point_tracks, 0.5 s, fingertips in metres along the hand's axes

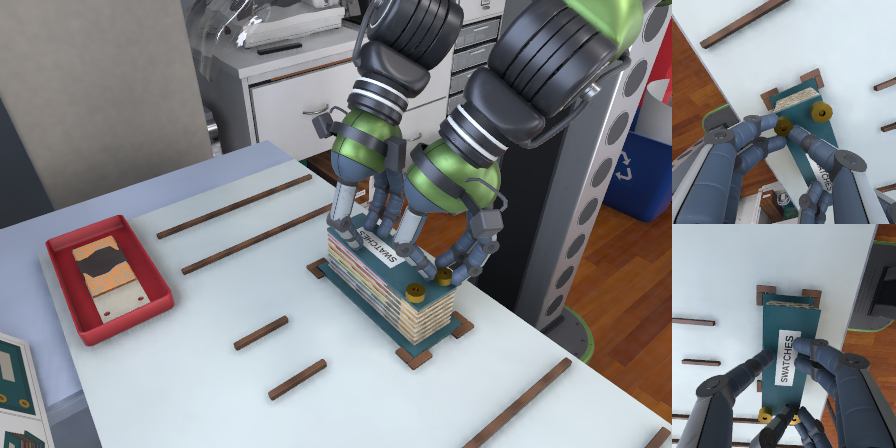R 37 8 568, 3 80 60, 69 -45 57, 20, tips 0 -19 146, 12 18 147, -12 18 146. L 116 48 517, 5 80 60, -99 11 -6, 5, tips 0 13 145, 12 -14 147, -12 -4 143. Base. Camera 446, -3 -80 -60
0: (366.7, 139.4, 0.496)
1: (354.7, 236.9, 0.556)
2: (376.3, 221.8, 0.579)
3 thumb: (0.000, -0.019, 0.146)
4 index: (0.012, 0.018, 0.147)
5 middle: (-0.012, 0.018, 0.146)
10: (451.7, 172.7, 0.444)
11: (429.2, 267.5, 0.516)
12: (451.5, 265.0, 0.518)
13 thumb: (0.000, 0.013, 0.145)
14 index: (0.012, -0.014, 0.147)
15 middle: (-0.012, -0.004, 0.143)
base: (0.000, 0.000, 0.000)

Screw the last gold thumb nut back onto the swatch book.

0: (366.8, 139.4, 0.496)
1: (354.7, 237.0, 0.556)
2: (376.4, 221.8, 0.579)
3 thumb: (0.000, -0.020, 0.146)
10: (453.6, 172.4, 0.444)
11: (433.1, 265.4, 0.518)
12: (451.6, 267.7, 0.514)
13 thumb: (0.000, 0.003, 0.141)
14 index: (0.012, -0.002, 0.143)
